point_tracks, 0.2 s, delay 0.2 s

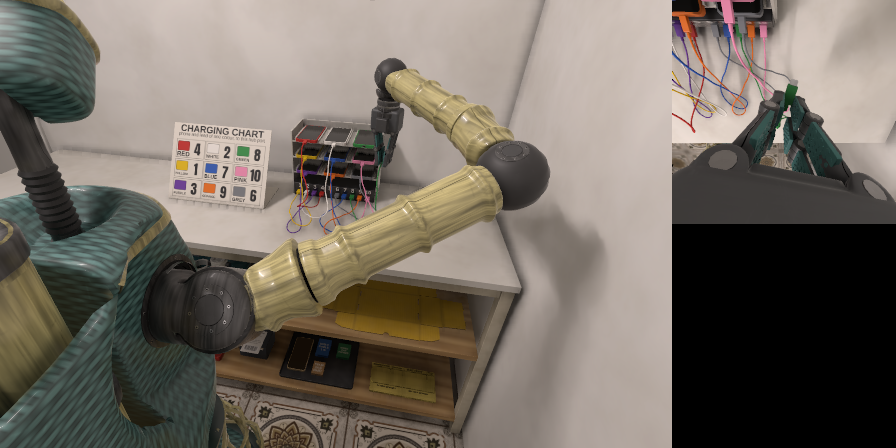R 142 -196 1065, -1 84 55, 89 26 -37, 11. Base. Camera 1392, 3 -84 -54
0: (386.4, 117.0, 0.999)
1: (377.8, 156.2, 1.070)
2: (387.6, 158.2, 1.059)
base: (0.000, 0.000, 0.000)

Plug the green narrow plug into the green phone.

0: (366.6, 108.8, 1.049)
1: (360.5, 147.2, 1.117)
2: (367.4, 147.9, 1.113)
